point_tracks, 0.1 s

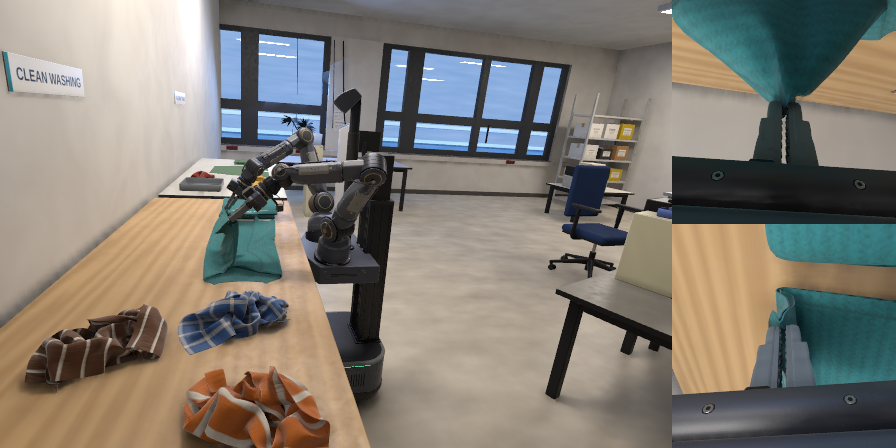R -502 -82 1748, -58 80 12, 78 52 33, 3. L -351 -22 1277, -74 65 -13, 40 28 -87, 3. Base. Camera 1318, 7 -96 -28
0: (241.7, 184.4, 1.734)
1: (225.2, 204.1, 1.744)
2: (229.6, 206.7, 1.752)
10: (259.2, 193.7, 1.293)
11: (232.6, 217.3, 1.267)
12: (231.5, 215.5, 1.287)
base: (0.000, 0.000, 0.000)

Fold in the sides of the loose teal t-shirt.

0: (241.3, 185.5, 1.716)
1: (224.2, 205.0, 1.725)
2: (229.1, 208.1, 1.734)
10: (258.6, 194.9, 1.275)
11: (231.6, 218.7, 1.250)
12: (230.6, 217.1, 1.267)
base: (-0.001, -0.015, 0.000)
